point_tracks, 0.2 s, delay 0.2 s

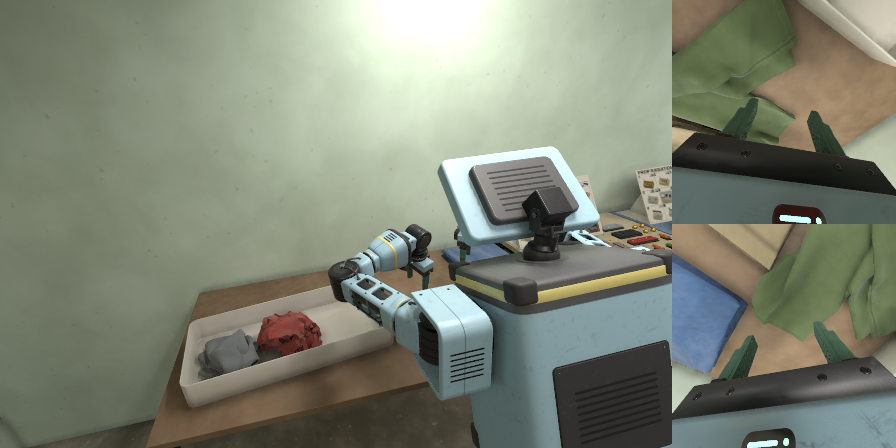R 524 134 1315, 10 91 39, -53 38 -76, 80. L 305 212 1216, 14 81 56, -52 -42 74, 70. Base. Camera 906, -9 -91 -40
0: (466.1, 229.1, 1.268)
1: (467.0, 250.4, 1.353)
2: (461.3, 261.7, 1.277)
10: (416.4, 255.4, 1.148)
11: (408.2, 273.2, 1.249)
12: (425.1, 286.4, 1.182)
base: (0.000, 0.000, 0.000)

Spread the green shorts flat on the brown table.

0: (468.0, 235.4, 1.294)
1: (465.2, 256.1, 1.380)
2: (466.5, 266.9, 1.305)
10: (421.9, 259.8, 1.186)
11: (415.2, 274.9, 1.289)
12: (428.5, 286.6, 1.237)
